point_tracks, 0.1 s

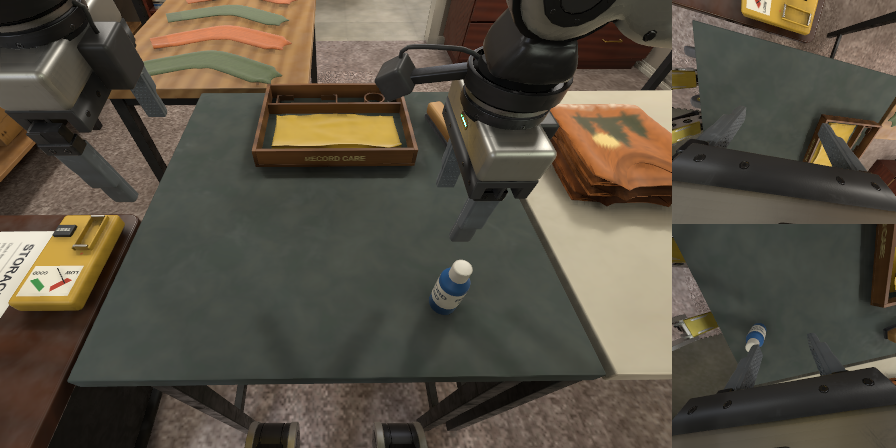R 128 -23 348, 0 58 82, -1 -82 58, 64. L -200 -80 325, 1 48 88, 0 -88 48, 102. Base. Head 0 52. Camera 391, 0 -62 -78
0: (500.2, 104.7, 0.250)
1: (462.8, 234.5, 0.324)
2: (445.8, 173.6, 0.372)
10: (40.2, 21.9, 0.219)
11: (153.1, 101.7, 0.354)
12: (117.5, 194.3, 0.296)
base: (0.000, 0.000, 0.000)
head: (0.002, 0.900)

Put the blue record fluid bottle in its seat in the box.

0: (511.5, 125.7, 0.237)
1: (472.0, 260.1, 0.307)
2: (451.5, 192.6, 0.359)
10: (-10.8, 28.5, 0.202)
11: (128.8, 110.7, 0.337)
12: (82.7, 213.4, 0.275)
